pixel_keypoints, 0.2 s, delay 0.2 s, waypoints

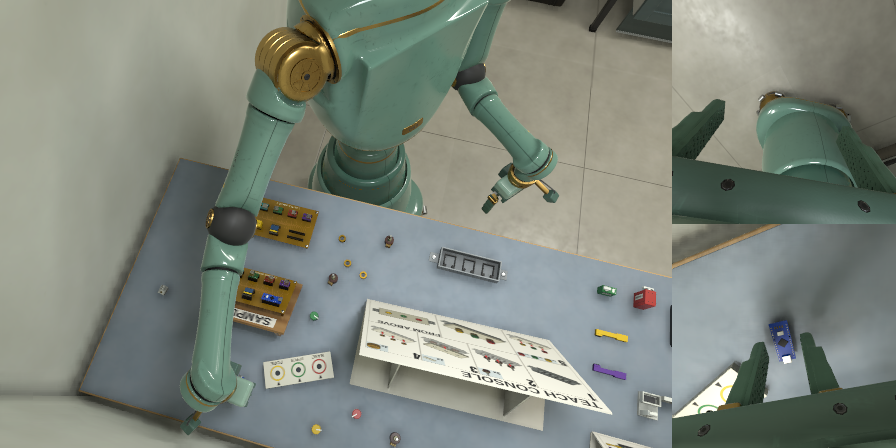R -218 345 986, 0 35 94, -94 -33 12, 32. L 448 -72 1239, 0 35 94, -83 53 -20, 110. Base. Camera 1896, 0 -35 -94

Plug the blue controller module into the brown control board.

R388738514411746512388734512 L682429500647477500683440500 B500500500
